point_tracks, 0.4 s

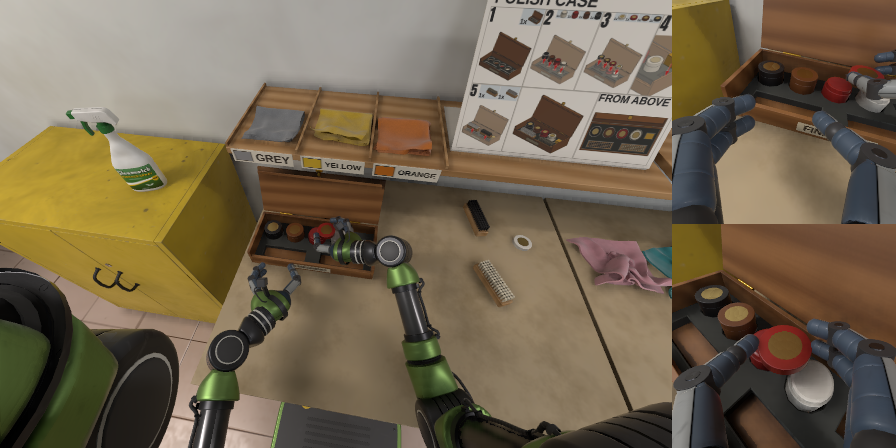R -28 17 787, -48 -39 78, 80 -56 21, 48, tips 0 -33 146, 12 30 146, -12 33 147. L -158 121 708, -7 -56 82, 100 -7 4, 56, tips 0 37 145, 12 -36 147, -12 -36 147. Base. Camera 1531, 0 -60 -80
0: (346.7, 247.8, 0.694)
1: (316.3, 235.4, 0.780)
2: (334.9, 222.4, 0.795)
3: (0.000, -0.033, 0.146)
4: (0.012, 0.030, 0.146)
5: (-0.012, 0.033, 0.147)
10: (269.7, 305.5, 0.609)
11: (289.9, 267.5, 0.710)
12: (261.2, 269.6, 0.707)
13: (0.000, 0.037, 0.145)
14: (0.012, -0.036, 0.147)
15: (-0.012, -0.036, 0.147)
base: (0.000, 0.000, 0.000)

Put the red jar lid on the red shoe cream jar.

0: (336.7, 245.3, 0.712)
1: (307.1, 234.3, 0.796)
2: (324.2, 221.5, 0.812)
3: (0.000, -0.031, 0.146)
5: (-0.012, 0.030, 0.146)
10: (269.7, 305.5, 0.609)
11: (289.9, 267.5, 0.710)
12: (261.3, 269.6, 0.707)
14: (0.012, -0.035, 0.146)
15: (-0.012, -0.037, 0.146)
